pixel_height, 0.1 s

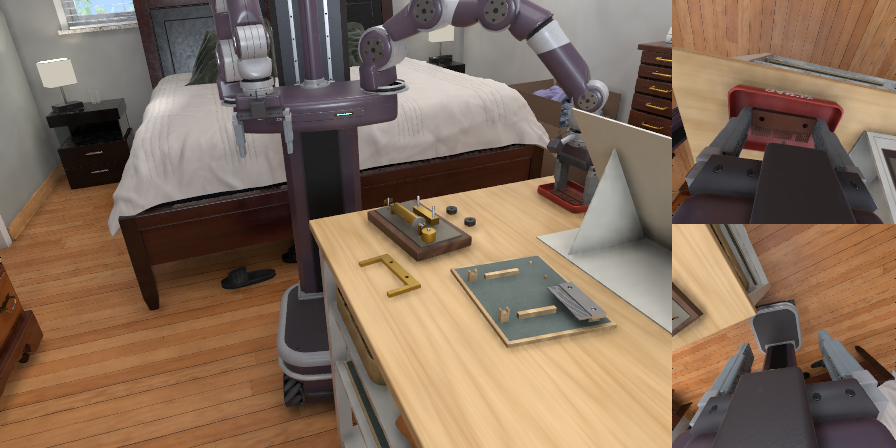R -179 320 1027, 0 100 0, -100 0 -4, 94. L 530 486 1042, 0 100 0, 26 0 -96, 87. Base. Camera 505, -3 45 89, 100 7 0

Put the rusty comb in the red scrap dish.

R266148184 L573192019500501500507 B500500500
